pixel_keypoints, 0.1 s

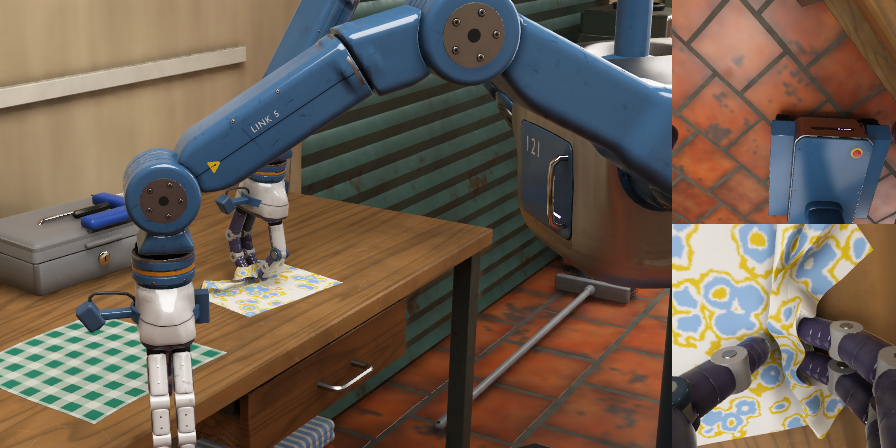R -122 65 1638, -12 92 38, -71 -35 61, 16, tips 0 -17 145, 12 16 147, -12 16 147. L -166 193 1066, -1 96 29, -22 -29 93, 126, tips 0 75 145, 12 -74 147, -12 -74 147. Camera 567, 1 -96 -29

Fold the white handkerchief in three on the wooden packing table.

R427449501429565499411551501t500500500i500501500m500501500 L329620500328741500339840500
